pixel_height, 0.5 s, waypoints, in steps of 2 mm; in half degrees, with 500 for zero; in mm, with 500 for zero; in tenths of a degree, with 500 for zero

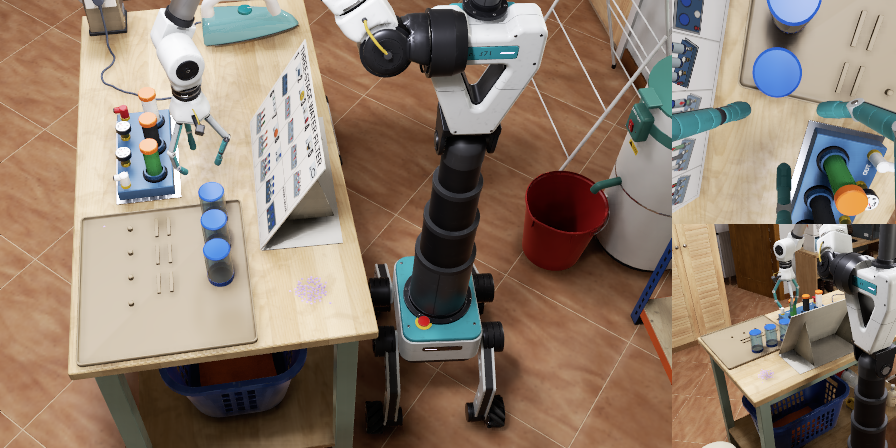R -297 1381 1281, 0 100 1, -99 0 13, 72, tips 0 -42 199, 36 21 199, -37 21 200. Base. Camera 2414, 1 78 62, 100 -1 0

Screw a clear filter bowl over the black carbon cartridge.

R209180502499486500499i499500500m500500500 B500500500
